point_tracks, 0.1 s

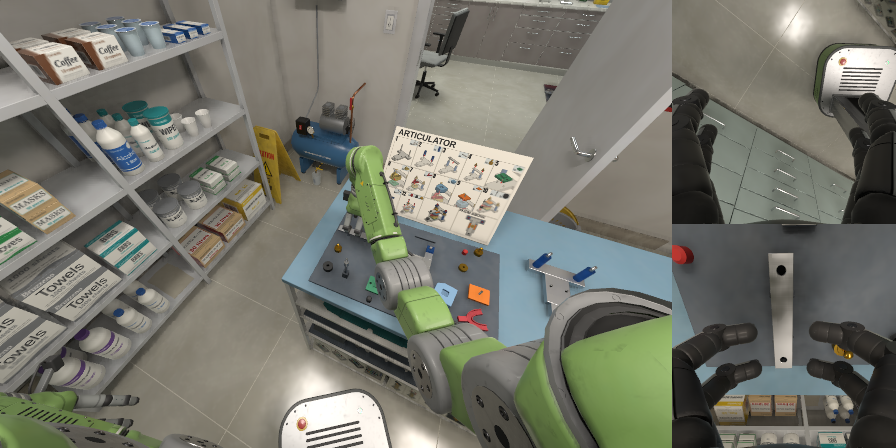R 72 4 816, 0 64 77, -40 71 -59, 40, tips 18 -28 131, 18 28 130, -18 28 130, -18 -28 130. L -485 383 478, 0 64 77, 98 -13 11, 126, tips 18 74 147, 18 -74 147, -18 -74 147, -18 74 147. Base. Head -10 50. Camera 700, 0 -64 -77
0: (359.5, 198.5, 0.724)
1: (359.7, 218.0, 0.834)
2: (353.6, 230.8, 0.799)
3: (0.018, -0.028, 0.131)
4: (0.018, 0.028, 0.130)
5: (-0.018, 0.028, 0.130)
6: (-0.018, -0.028, 0.130)
10: (27.2, 417.8, 0.386)
11: (127.0, 411.3, 0.486)
12: (44.9, 427.9, 0.470)
13: (0.018, 0.074, 0.147)
14: (0.018, -0.074, 0.147)
15: (-0.018, -0.074, 0.147)
16: (-0.018, 0.074, 0.147)
base: (0.000, 0.000, 0.000)
head: (-0.174, 0.877)

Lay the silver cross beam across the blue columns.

0: (359.6, 199.4, 0.726)
1: (359.8, 218.8, 0.836)
2: (353.6, 231.5, 0.801)
10: (27.2, 417.7, 0.386)
11: (127.0, 411.3, 0.486)
12: (44.9, 427.9, 0.470)
